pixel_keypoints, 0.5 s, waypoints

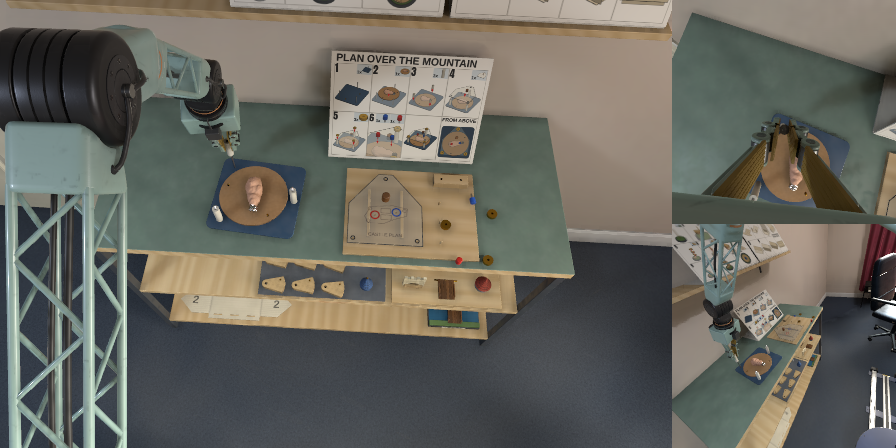R -289 -216 1311, -3 21 98, 99 -10 5, 16. Base. Camera 2021, 1 -46 -89

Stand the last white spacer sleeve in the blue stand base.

R386366533389392530399391530 B500500500
